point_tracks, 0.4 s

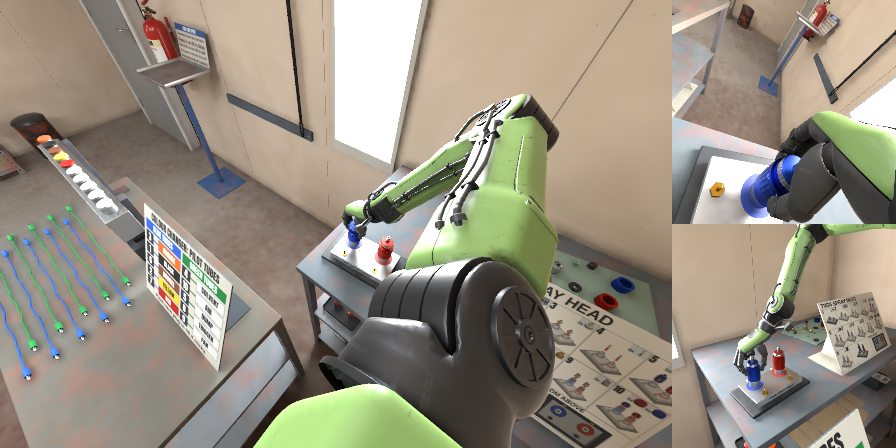R 59 19 830, 1 64 77, -53 -65 54, 37, tips 13 19 124, 24 70 125, 6 71 125, -10 42 56. Base. Head -52 50. Camera 1587, 0 -64 -77
0: (355.7, 202.7, 0.738)
1: (358.9, 235.0, 0.815)
2: (348.7, 223.1, 0.846)
3: (0.013, 0.019, 0.124)
4: (0.024, 0.070, 0.125)
5: (0.006, 0.071, 0.125)
6: (-0.010, 0.042, 0.056)
base: (0.000, 0.000, 0.000)
head: (-0.909, 0.873)

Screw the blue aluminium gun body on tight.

0: (356.7, 202.6, 0.739)
1: (356.1, 234.2, 0.818)
2: (351.6, 224.3, 0.844)
3: (0.017, 0.036, 0.121)
4: (0.022, 0.063, 0.123)
5: (0.006, 0.063, 0.123)
6: (-0.010, 0.043, 0.056)
